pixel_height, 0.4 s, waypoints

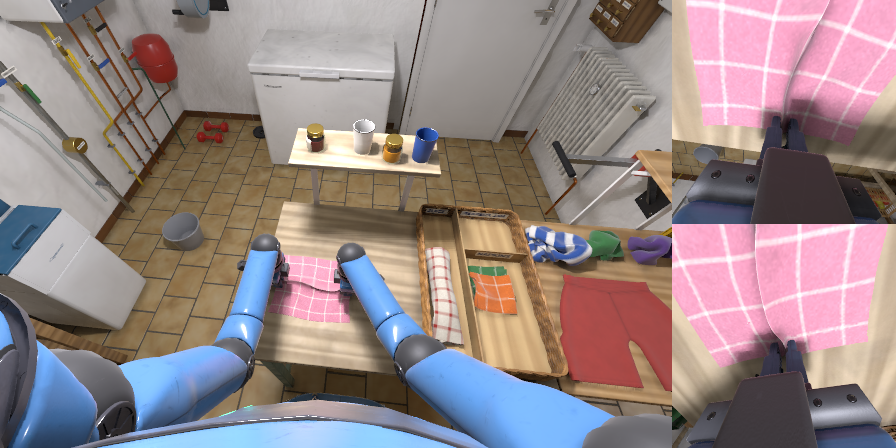R 40 905 386, 0 100 0, 10 0 100, 11. L -191 905 416, 0 100 0, -10 0 -99, 11. Base. Head 6 54. Camera 918, 0 81 59, 100 0 0

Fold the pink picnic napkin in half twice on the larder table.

R347290009499500500491 L278281009500500500493 B500500500
